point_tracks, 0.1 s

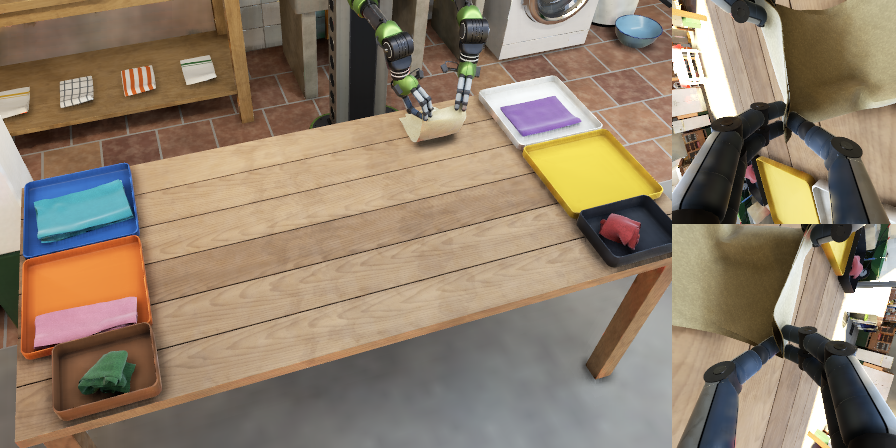R 284 -347 1996, 58 80 14, 48 -20 -85, 0, tips 0 -11 145, 12 6 147, -12 4 147. L 402 -379 2018, -17 98 -2, 15 5 99, 0, tips 0 9 145, 12 -6 147, -12 -4 147. Base. Camera 1393, 0 -67 -74
0: (403.0, 82.8, 1.980)
1: (422.4, 115.3, 2.005)
2: (426.1, 113.1, 1.988)
3: (0.000, -0.011, 0.145)
4: (0.012, 0.006, 0.147)
5: (-0.012, 0.004, 0.147)
10: (466.1, 68.8, 2.020)
11: (459.6, 106.0, 2.028)
12: (459.9, 104.5, 2.008)
13: (0.000, 0.009, 0.145)
14: (0.012, -0.006, 0.147)
15: (-0.012, -0.004, 0.147)
base: (0.000, 0.000, 0.000)

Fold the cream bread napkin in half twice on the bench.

0: (402.9, 82.5, 1.979)
1: (422.2, 115.1, 2.004)
2: (426.0, 112.9, 1.987)
3: (0.000, -0.003, 0.142)
4: (0.012, -0.002, 0.144)
5: (-0.012, -0.002, 0.144)
10: (466.2, 68.5, 2.020)
11: (459.7, 105.8, 2.027)
12: (460.0, 104.3, 2.007)
13: (0.000, 0.002, 0.142)
14: (0.012, 0.001, 0.144)
15: (-0.012, 0.002, 0.144)
